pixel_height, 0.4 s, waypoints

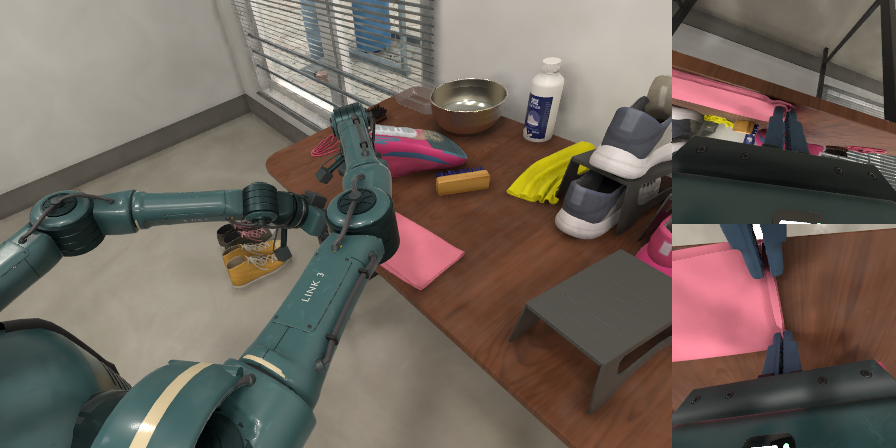R -12 563 689, 10 99 5, -69 3 72, 2. L -80 561 630, 59 69 41, -62 6 79, 6. Camera 579, -11 66 74, 99 16 0

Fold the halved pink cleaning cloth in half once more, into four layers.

R370197027501501501498 L340219028499500501501
